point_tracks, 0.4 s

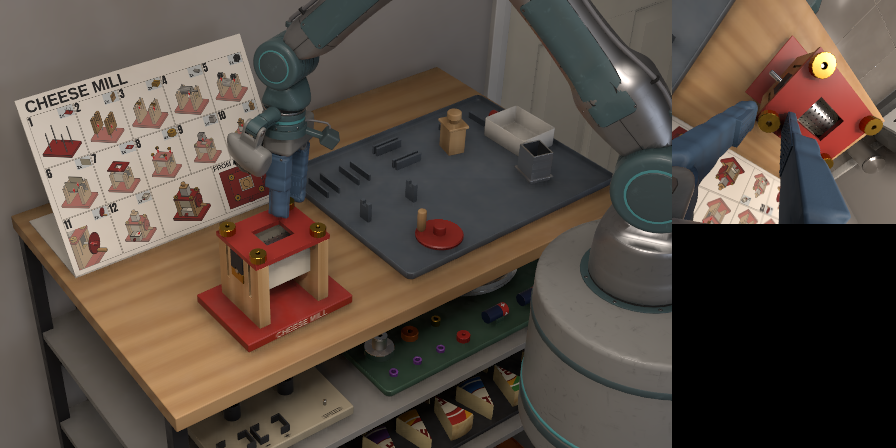R -86 -26 1750, -6 86 51, -44 43 -79, 34. Base. Camera 1165, 1 -81 -59
0: (282.4, 137.2, 1.689)
1: (287.9, 199.0, 1.771)
2: (271.3, 213.7, 1.728)
base: (0.000, 0.000, 0.000)

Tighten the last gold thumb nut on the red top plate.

0: (283.9, 137.0, 1.688)
1: (283.9, 198.4, 1.771)
2: (288.6, 215.1, 1.725)
